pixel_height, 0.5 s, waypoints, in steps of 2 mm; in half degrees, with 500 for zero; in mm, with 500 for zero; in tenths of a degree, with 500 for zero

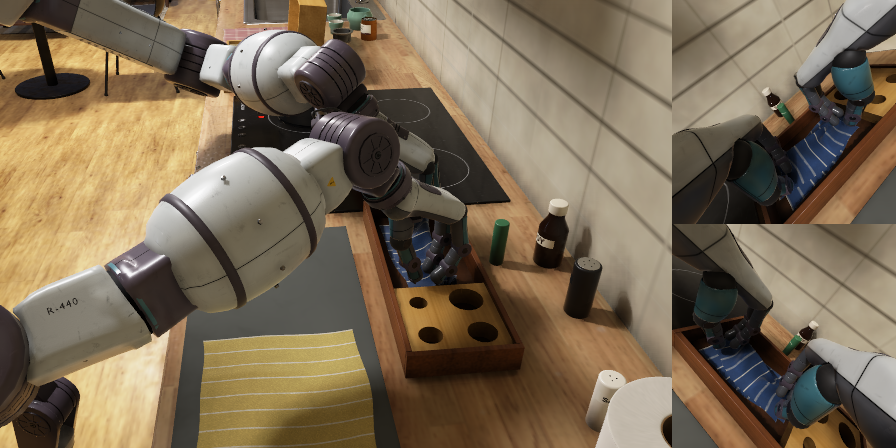R 126 531 723, 3 100 1, 93 -3 37, 6, tips 21 45 153, 30 70 154, 6 71 155. L 109 530 869, 3 100 0, -99 3 15, 5, tips 21 -45 153, 30 -71 154, 6 -71 155. Base. Camera 1483, 0 53 85, 100 0 0

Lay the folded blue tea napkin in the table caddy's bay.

R425273471500500500499t500500499i500500500m500500500 L405219471500500500500t500500500i500500500m500500500 B500500500
